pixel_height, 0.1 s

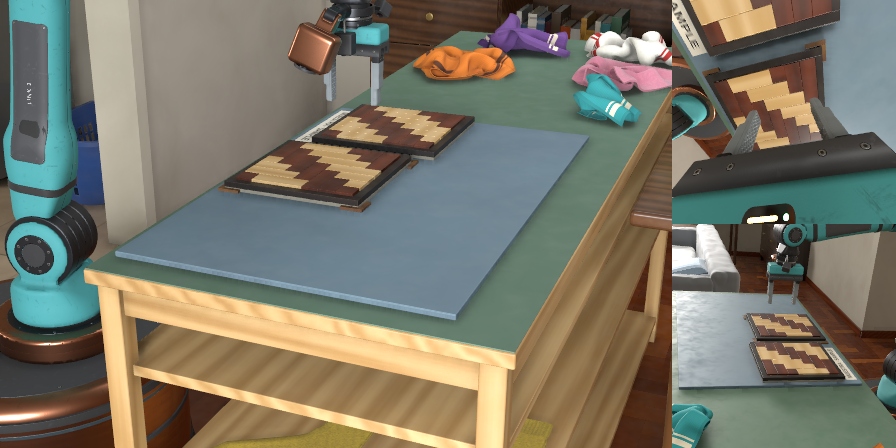R 24 474 1731, 0 100 -1, 91 0 -41, 70. Camera 612, 0 38 93, 100 1 0

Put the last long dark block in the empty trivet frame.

R338069179500500500500
